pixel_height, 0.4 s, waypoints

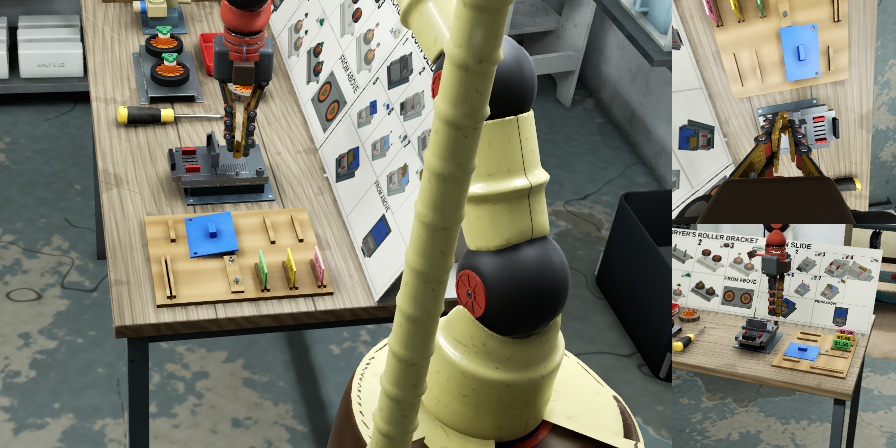R -64 995 1547, 0 100 0, -100 0 -9, 9. Base. Camera 1113, 6 60 80, 100 -10 0

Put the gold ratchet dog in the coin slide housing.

R237145098501478500491 B500500500
